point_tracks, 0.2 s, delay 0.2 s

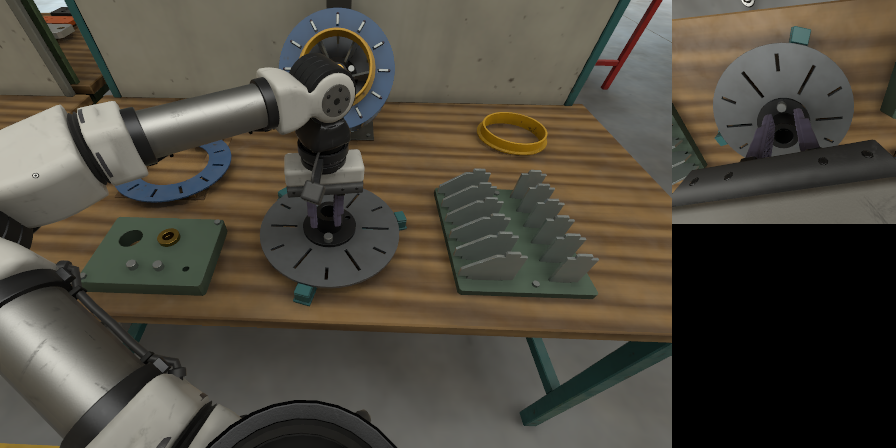R -18 -9 559, 0 68 74, -99 8 -7, 28. Base. Camera 499, 0 -68 -73
0: (322.7, 159.2, 0.470)
1: (338.8, 216.4, 0.561)
2: (310.2, 218.5, 0.557)
base: (0.000, 0.000, 0.000)

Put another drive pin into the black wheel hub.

0: (260.5, 151.8, 0.443)
1: (287.9, 212.0, 0.535)
2: (257.6, 217.4, 0.527)
